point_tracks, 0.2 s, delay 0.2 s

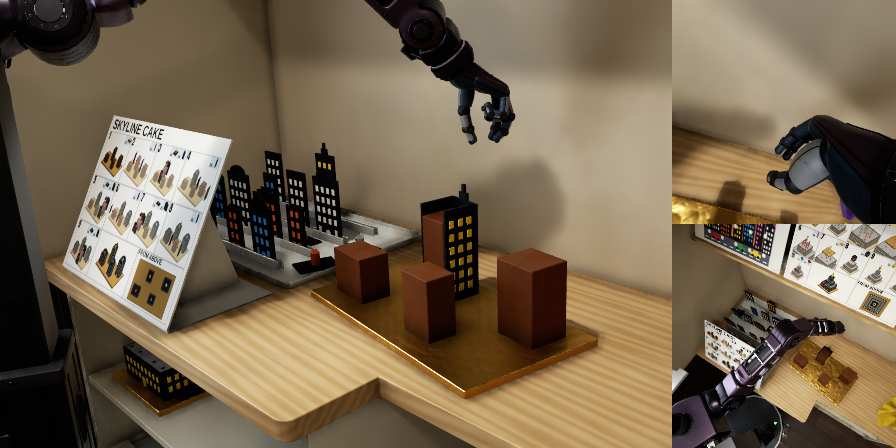R 225 -136 1166, 7 95 30, 96 -15 23, 22, tips 13 22 105, 19 56 106, 5 57 106, -8 34 56, -18 33 50. Base. Camera 486, -8 -95 -31
0: (481.5, 53.7, 1.129)
1: (470.0, 135.6, 1.161)
2: (495.4, 132.2, 1.171)
3: (0.013, 0.022, 0.105)
4: (0.019, 0.056, 0.106)
5: (0.005, 0.057, 0.106)
6: (-0.008, 0.034, 0.056)
7: (-0.018, 0.033, 0.050)
base: (0.000, 0.000, 0.000)

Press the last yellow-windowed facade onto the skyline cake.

0: (482.0, 53.6, 1.128)
1: (470.6, 135.5, 1.160)
2: (496.0, 132.1, 1.169)
4: (0.020, 0.056, 0.106)
7: (-0.018, 0.033, 0.049)
base: (0.002, 0.001, 0.009)
